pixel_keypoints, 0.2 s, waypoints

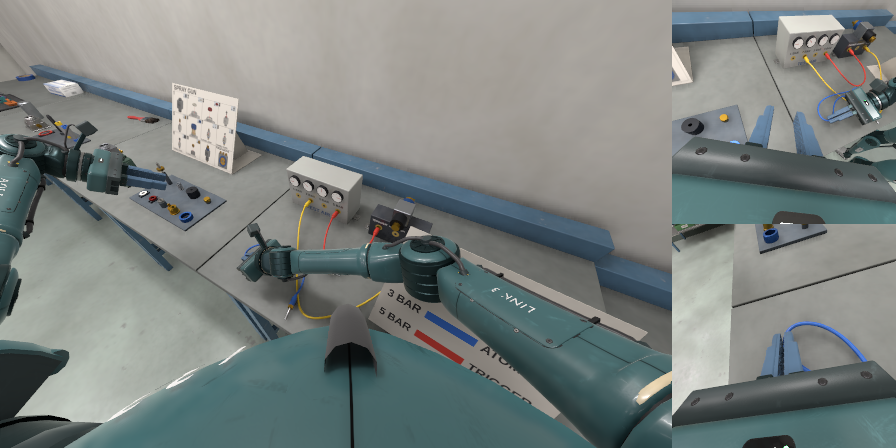R -256 99 650, -68 7 73, 55 -61 57, 4. L -452 -110 575, 70 10 71, 49 65 -57, 29. Base. Head 3 47. Camera 573, 0 -68 -73

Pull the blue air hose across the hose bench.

R430552500409552504413547496 B500500500 E500500
